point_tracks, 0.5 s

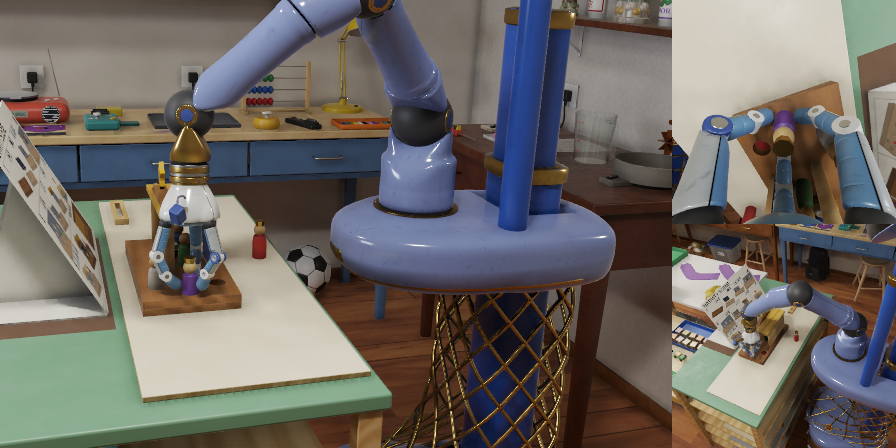R -224 85 1291, -2 99 16, -85 -11 51, 28, tips 0 -22 145, 19 11 145, -19 11 145. Base. Camera 521, 4 -96 -29
0: (188.9, 201.1, 1.272)
1: (201.4, 280.8, 1.279)
2: (177.3, 276.4, 1.304)
3: (0.000, -0.022, 0.145)
4: (0.019, 0.011, 0.145)
5: (-0.019, 0.011, 0.145)
base: (0.000, 0.000, 0.000)

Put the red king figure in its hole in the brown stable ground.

0: (188.6, 172.8, 1.260)
1: (202.5, 253.6, 1.266)
2: (175.8, 249.4, 1.293)
3: (0.000, -0.025, 0.146)
4: (0.022, 0.012, 0.146)
5: (-0.022, 0.012, 0.146)
